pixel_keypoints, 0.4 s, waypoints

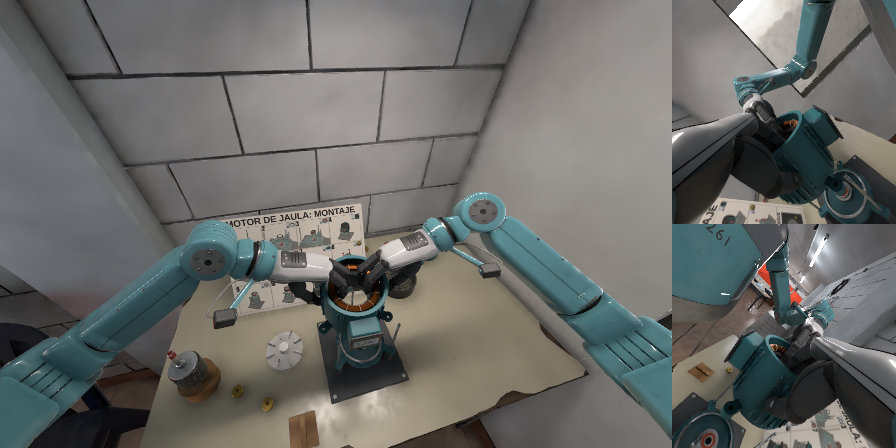R 83 124 445, -35 76 54, -91 -16 -37, 31, tips 15 24 124, 21 69 125, 4 70 126. L -14 138 429, 34 68 65, -92 38 8, 30, tips 16 -25 124, 21 -69 125, 4 -70 125. Base. Camera 1431, 0 -77 -63

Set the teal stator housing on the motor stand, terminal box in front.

R584525527559591512545591521t505535487i499478492m500487495 L480561500497615503513604510t504464485i500524491m500512496 B500500500
